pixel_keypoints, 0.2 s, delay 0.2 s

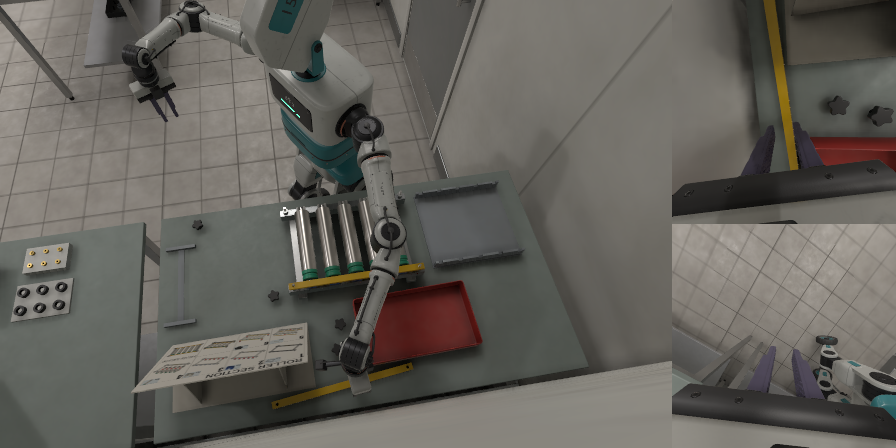R -595 -389 1424, 1 43 90, 83 -51 23, 30. L 56 445 1133, 5 56 82, -25 -79 56, 34. Base. Camera 2127, -1 -43 -90

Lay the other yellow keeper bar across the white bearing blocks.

R320300500 L518717537 B500500500
